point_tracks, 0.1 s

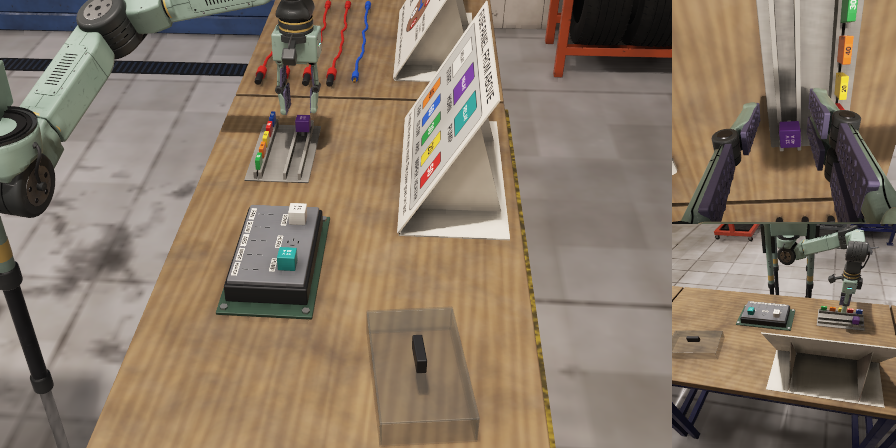R -70 -235 1659, 2 82 58, -99 -7 13, 42. Base. Camera 1757, -2 -82 -58
0: (295.8, 42.7, 1.590)
1: (314.4, 102.0, 1.655)
2: (282.8, 100.2, 1.664)
base: (0.000, 0.000, 0.000)

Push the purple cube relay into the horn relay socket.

0: (296.8, 35.9, 1.618)
1: (315.2, 94.2, 1.685)
2: (283.8, 93.2, 1.690)
